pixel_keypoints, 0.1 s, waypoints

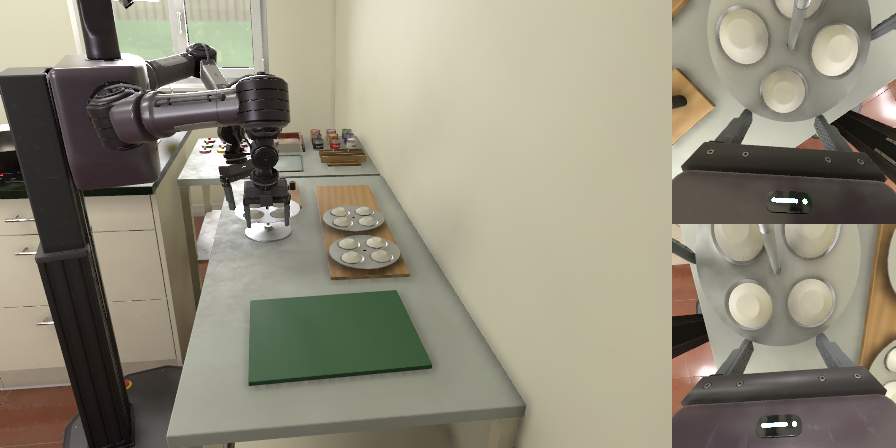R -186 -6 1312, -3 82 57, 99 -5 13, 91. L -274 -69 1444, 13 94 32, -59 33 -74, 90. Base. Camera 1474, 1 -91 -42

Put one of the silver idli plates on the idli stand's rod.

R428457513412513514450510514 L402423508397489510421473505 B500500500
